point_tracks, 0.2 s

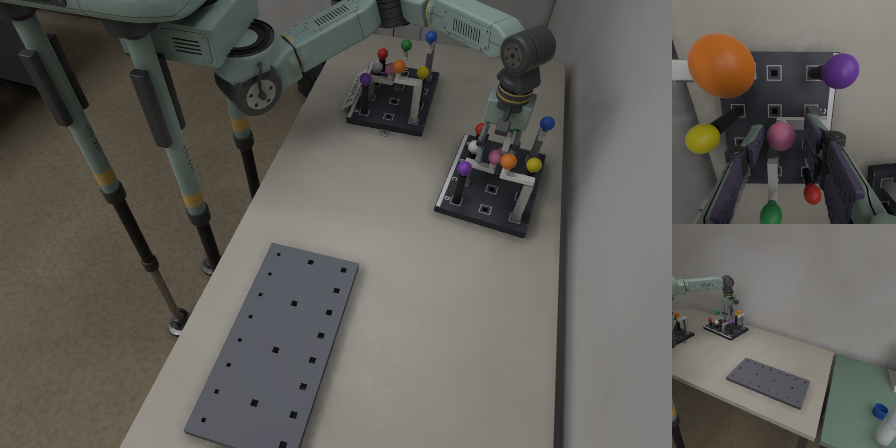R 337 -149 1078, 1 63 78, -92 -30 26, 44. Base. Camera 876, -1 -63 -78
0: (508.5, 106.9, 0.985)
1: (509.4, 156.8, 1.070)
2: (479.1, 148.7, 1.087)
base: (0.000, 0.000, 0.000)

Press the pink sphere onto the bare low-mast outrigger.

0: (509.2, 104.6, 0.981)
1: (510.1, 154.8, 1.066)
2: (479.7, 146.8, 1.082)
